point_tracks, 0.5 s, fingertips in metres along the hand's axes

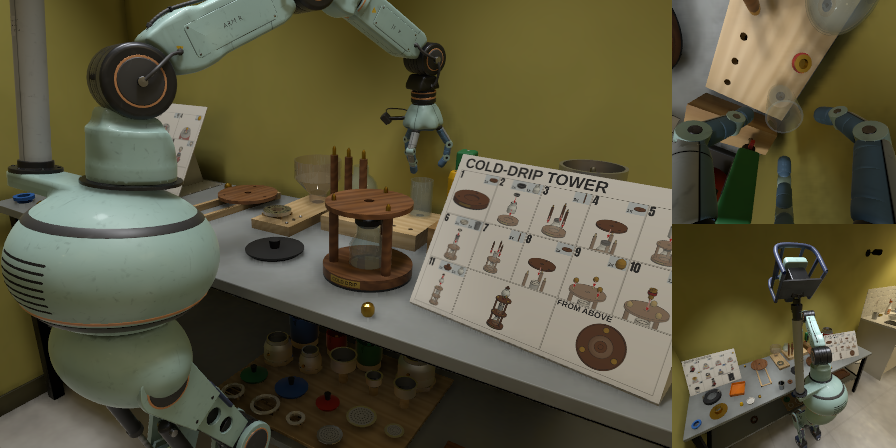R 216 -154 1304, 5 91 42, 55 -37 75, 77, tips 0 -46 146, 40 23 146, -40 24 146. Base. Camera 473, 0 -94 -34
0: (422.1, 113.9, 1.254)
1: (412.7, 167.2, 1.267)
2: (429.0, 156.2, 1.340)
3 thumb: (0.000, -0.046, 0.146)
4 index: (0.040, 0.023, 0.146)
5 middle: (-0.040, 0.024, 0.146)
base: (0.000, 0.000, 0.000)

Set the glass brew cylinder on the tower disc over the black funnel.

0: (422.1, 119.2, 1.259)
1: (412.8, 172.3, 1.273)
2: (429.1, 160.9, 1.346)
3 thumb: (0.000, -0.047, 0.146)
